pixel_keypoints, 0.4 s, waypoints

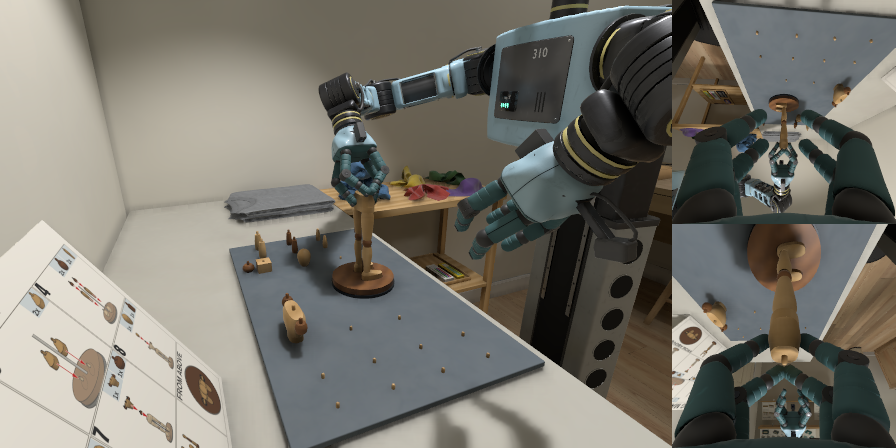R 56 -55 691, 22 94 -25, 93 -13 33, 25, tips 18 -20 130, 19 21 131, -19 6 126, -19 -5 126. L 180 11 436, -27 50 82, -91 16 -39, 34, tips 19 25 131, 19 -26 132, -19 -25 131, -19 25 131. Base. Camera 1165, -2 -94 -34

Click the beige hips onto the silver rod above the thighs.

R514369498521455502535452495t500517494i500471487m500489494r500511494 L728419500631518498667505502i500500500m500500500r500499500 B500500500
